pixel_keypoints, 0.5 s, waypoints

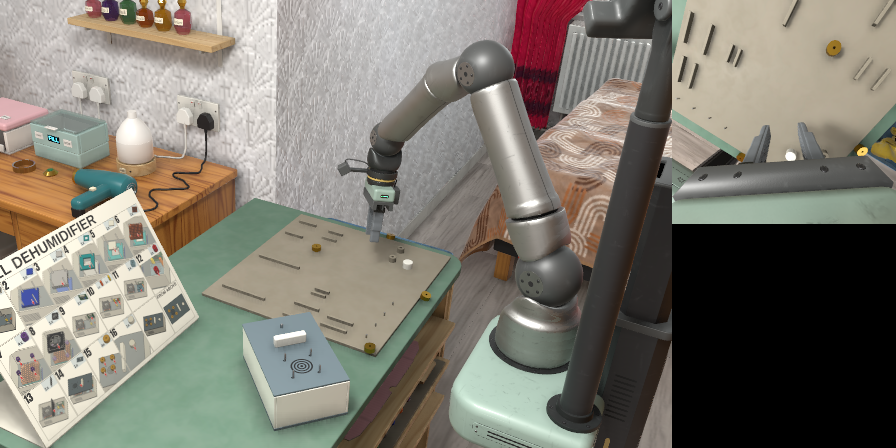R 84 21 1701, -13 94 32, -14 -34 93, 39. Base. Camera 921, 5 -88 -47

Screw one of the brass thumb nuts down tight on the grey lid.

R568416595561490590557480588 B500500500
